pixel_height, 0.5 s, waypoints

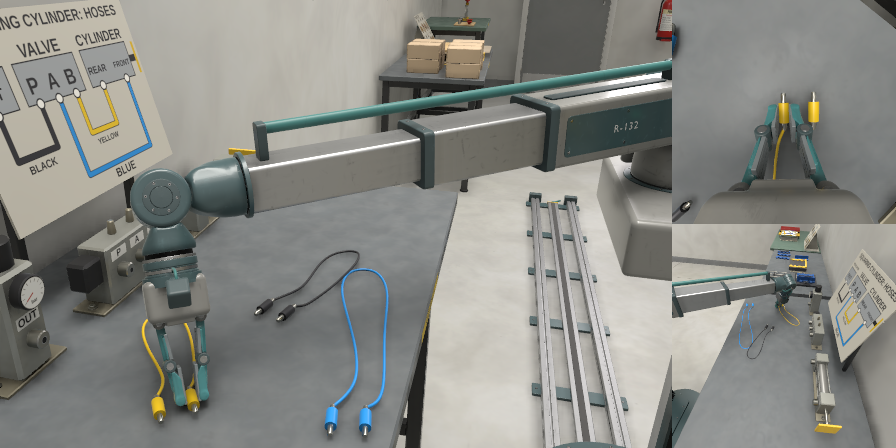R -173 471 598, 16 90 -40, -93 0 -37, 13. Camera 490, 0 39 92, 100 0 0

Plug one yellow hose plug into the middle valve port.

R187336077500536500494
